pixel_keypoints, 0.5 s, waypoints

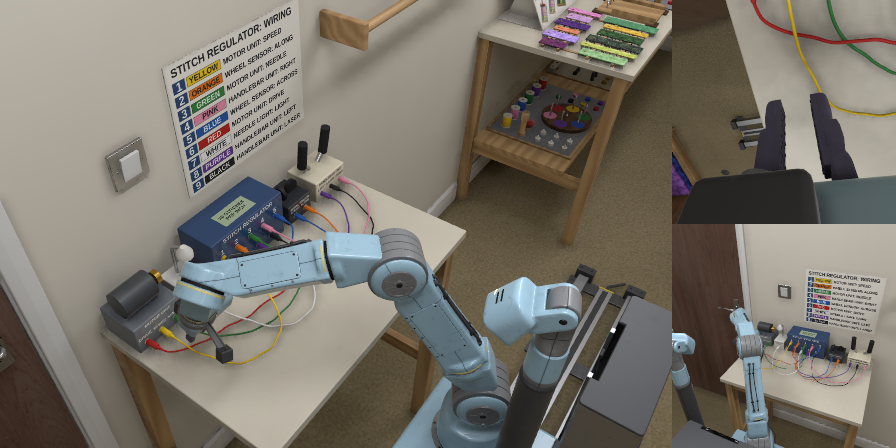R -276 213 1206, -27 56 78, 59 -55 59, 20. Base. Camera 1939, -1 -74 -67

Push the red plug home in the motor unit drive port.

R324627545313678542328658541 B500500500
